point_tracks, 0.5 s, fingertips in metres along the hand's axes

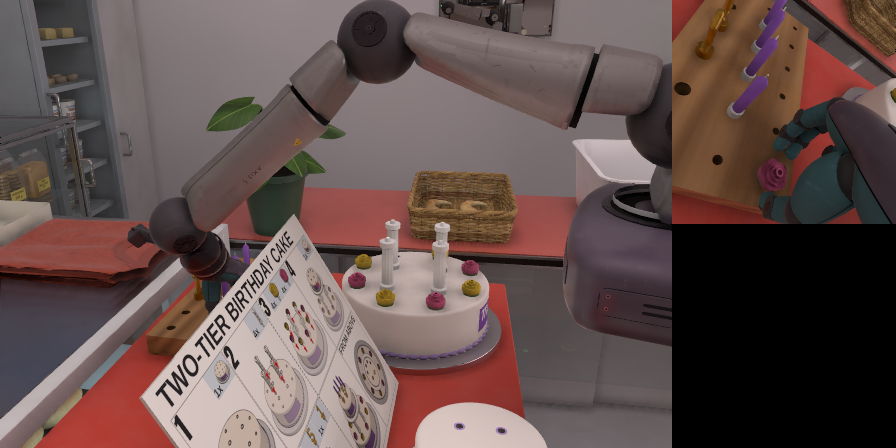R -171 157 968, 3 94 35, 41 -33 85, 40, tips 15 19 124, 23 74 125, 6 74 126, -10 40 66, -22 39 59. Base. Camera 539, -2 -94 -35
0: (223.2, 251.9, 0.926)
1: (219.3, 328.7, 0.942)
2: (240.1, 311.5, 0.993)
3 thumb: (0.015, 0.019, 0.124)
4 index: (0.023, 0.074, 0.125)
5 middle: (0.006, 0.074, 0.126)
6 ring: (-0.010, 0.040, 0.066)
7 little: (-0.022, 0.039, 0.059)
base: (0.000, 0.000, 0.000)

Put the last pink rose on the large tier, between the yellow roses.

0: (223.7, 256.1, 0.928)
1: (220.9, 331.6, 0.947)
2: (239.2, 316.3, 0.992)
3 thumb: (0.015, 0.024, 0.124)
4 index: (0.023, 0.069, 0.125)
5 middle: (0.007, 0.068, 0.126)
6 ring: (-0.010, 0.041, 0.065)
7 little: (-0.022, 0.039, 0.060)
